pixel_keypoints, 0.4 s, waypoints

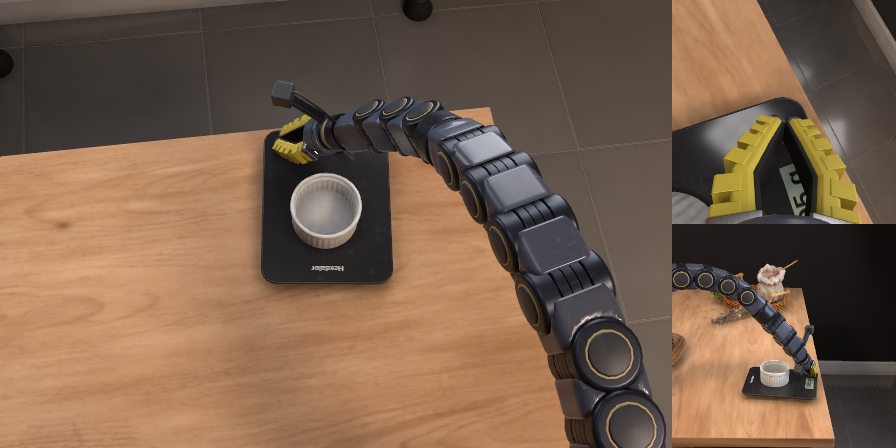R -63 -111 1100, -64 2 76, 39 -85 35, 0. Camera 1015, 5 -38 -93

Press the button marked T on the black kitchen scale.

R511355491449379491455361491
